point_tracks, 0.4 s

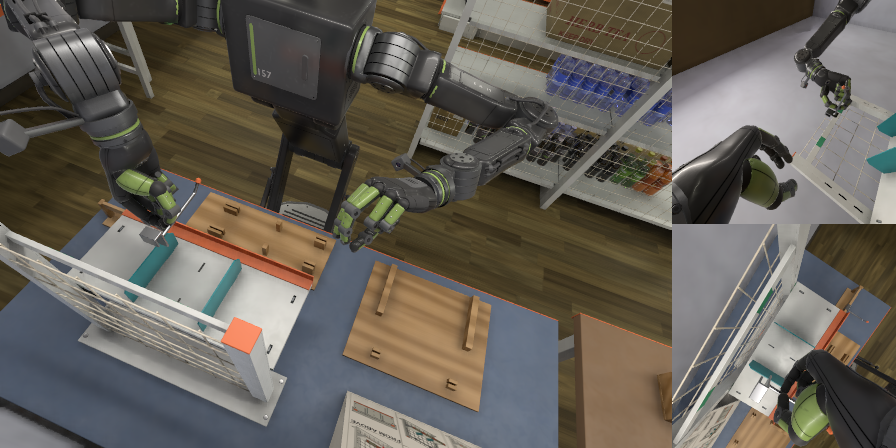R -235 3 511, 63 72 30, -64 27 72, 0, tips 17 38 106, 19 52 108, 7 45 63, -10 43 56, -22 41 51. L 22 21 513, -62 78 -3, 50 43 75, 22, tips 15 -28 124, 24 -65 126, 6 -65 125, -10 -40 66, -21 -39 59. Base. Camera 1632, 11 -55 -83
0: (106.2, 162.1, 0.475)
1: (176.3, 223.5, 0.504)
2: (172.0, 227.1, 0.518)
3: (0.017, 0.038, 0.106)
4: (0.019, 0.052, 0.108)
5: (0.007, 0.045, 0.063)
6: (-0.010, 0.043, 0.056)
7: (-0.022, 0.041, 0.051)
10: (400.5, 173.7, 0.516)
11: (356.2, 242.7, 0.529)
12: (342.9, 231.4, 0.497)
13: (0.015, -0.028, 0.124)
14: (0.024, -0.065, 0.126)
15: (0.006, -0.065, 0.125)
16: (-0.010, -0.040, 0.066)
17: (-0.021, -0.039, 0.059)
base: (0.000, 0.000, 0.000)

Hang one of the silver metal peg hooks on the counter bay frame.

0: (126.1, 185.9, 0.454)
1: (197.9, 248.6, 0.482)
2: (192.8, 251.7, 0.497)
3: (0.018, 0.042, 0.104)
4: (0.020, 0.047, 0.105)
6: (-0.010, 0.044, 0.055)
7: (-0.021, 0.041, 0.051)
10: (400.5, 173.6, 0.516)
11: (356.2, 242.6, 0.529)
12: (342.8, 231.3, 0.497)
14: (0.024, -0.065, 0.125)
16: (-0.010, -0.040, 0.065)
17: (-0.021, -0.039, 0.060)
